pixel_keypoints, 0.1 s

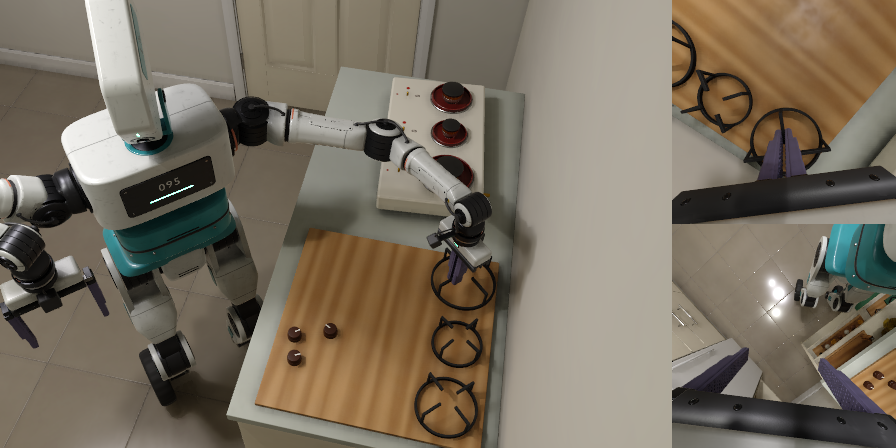R -518 194 1315, 0 60 80, 87 -40 30, 128. L 284 126 1618, 0 60 80, -53 -68 51, 6. Base. Camera 1452, 0 -60 -80

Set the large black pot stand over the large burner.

R213600500 L625510493615550492619559494 B500500500
